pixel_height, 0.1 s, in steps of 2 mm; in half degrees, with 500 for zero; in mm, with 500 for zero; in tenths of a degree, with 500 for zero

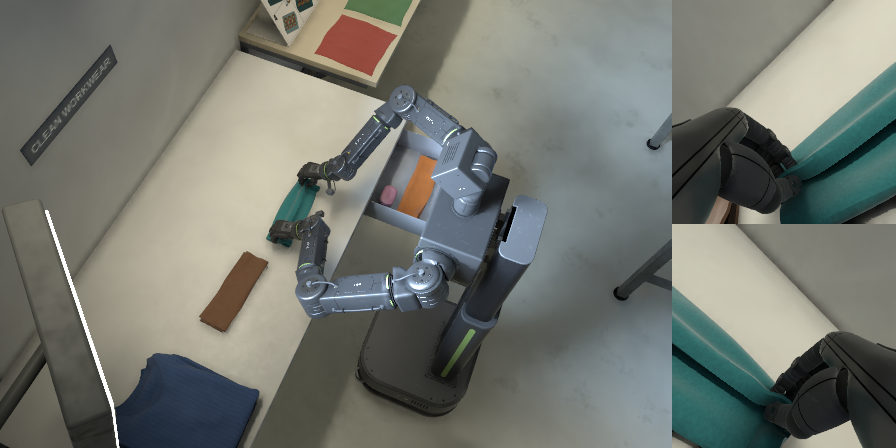R -54 1810 1170, -20 98 7, -92 -21 34, 4, tips 13 30 104, 16 47 106, 3 46 105, -11 41 102, -23 42 92. L -130 1812 968, -20 98 7, 92 21 -34, 3, tips 13 -33 103, 17 -50 105, 3 -48 105, -11 -45 103, -23 -46 92. Base. Camera 2641, 3 87 49, 100 -3 0

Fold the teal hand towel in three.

R303179427500500499496t502520492i500486495m501495498r500499500l500499500 L278230425500500499497t501485493i500510496m500504498r500501500l500499500 B500500500
